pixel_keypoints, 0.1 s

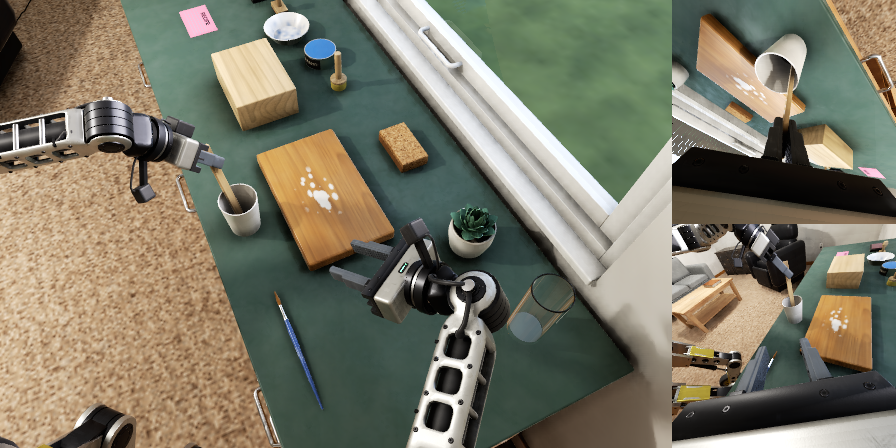R 20 54 723, -72 -19 67, 58 -69 43, 44. L -217 -113 874, 49 12 86, -79 -35 50, 6. Camera 829, -3 -54 -84

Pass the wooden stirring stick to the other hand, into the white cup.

L324379501374402499382407503
